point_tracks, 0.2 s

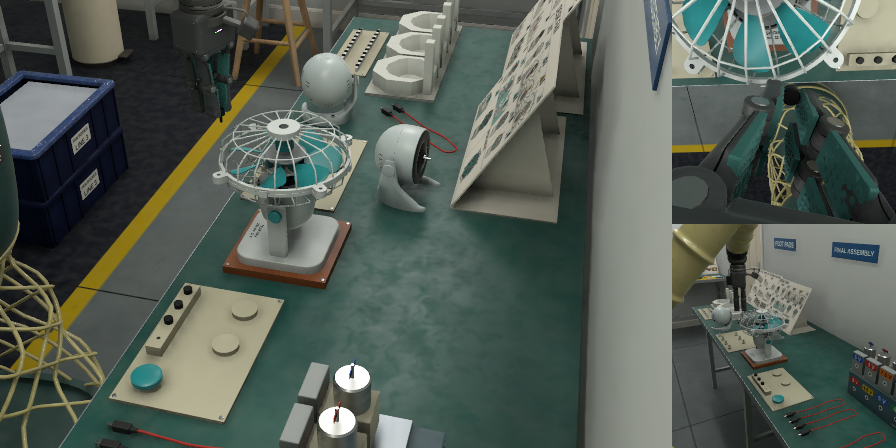R -192 -190 1265, 0 82 57, -55 48 -68, 13. Base. Camera 844, -1 -82 -57
0: (202.3, 24.1, 1.197)
1: (216.6, 95.2, 1.276)
2: (202.5, 103.2, 1.254)
base: (0.000, 0.000, 0.000)

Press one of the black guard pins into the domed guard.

0: (218.2, 13.6, 1.234)
1: (230.3, 84.1, 1.311)
2: (218.6, 89.9, 1.294)
